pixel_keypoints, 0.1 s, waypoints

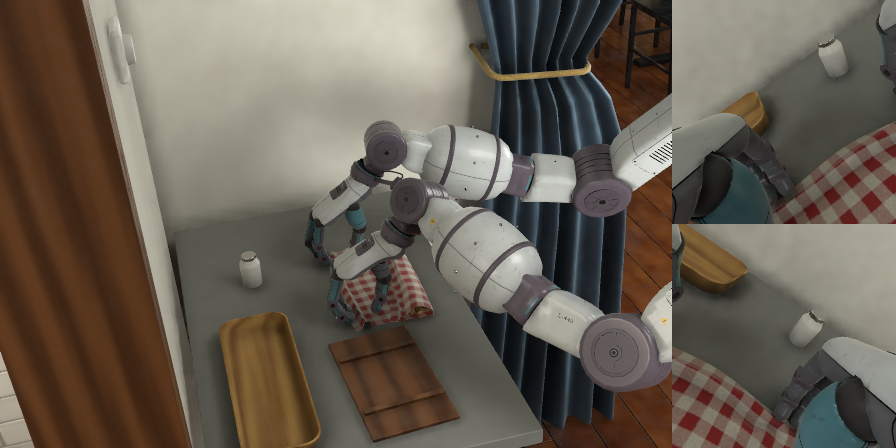R 8 62 1899, 9 85 52, -98 18 -12, 32, tips 22 32 153, 30 84 155, 6 85 155. L 49 158 1732, 8 85 52, 98 -17 12, 33, tips 21 -31 153, 30 -85 154, 6 -84 154. Base. Camera 1912, -9 -85 -52

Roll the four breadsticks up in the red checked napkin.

R497473502514544502492550502t500500500i500500500m500501500 L521549502537623502513630502t500500500i500500500m500500500
